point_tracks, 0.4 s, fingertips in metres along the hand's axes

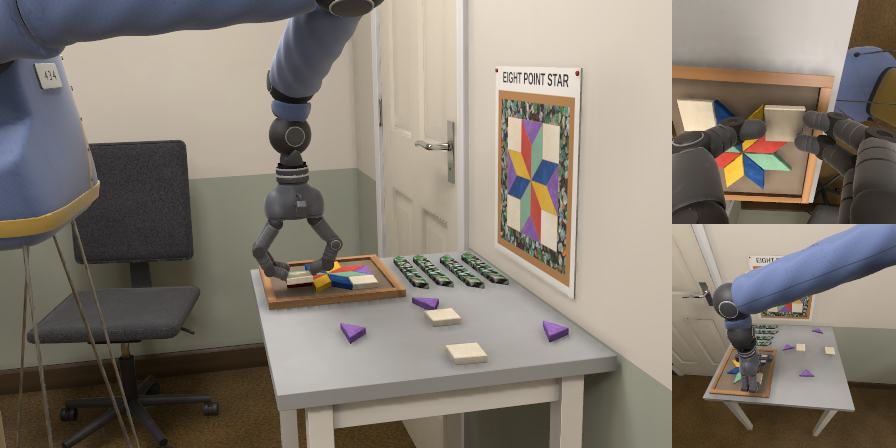R -71 95 1387, 4 97 23, -98 8 -16, 37, tips 0 -32 159, 15 31 161, -15 24 159. Base. Camera 446, -4 -97 -22
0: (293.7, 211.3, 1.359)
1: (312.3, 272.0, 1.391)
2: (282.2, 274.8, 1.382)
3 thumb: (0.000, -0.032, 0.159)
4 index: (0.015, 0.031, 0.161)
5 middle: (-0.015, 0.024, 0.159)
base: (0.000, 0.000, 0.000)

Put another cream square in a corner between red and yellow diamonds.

0: (294.6, 218.1, 1.363)
1: (309.3, 278.9, 1.394)
2: (287.0, 280.8, 1.388)
3 thumb: (0.000, -0.027, 0.157)
4 index: (0.015, 0.023, 0.158)
5 middle: (-0.015, 0.025, 0.158)
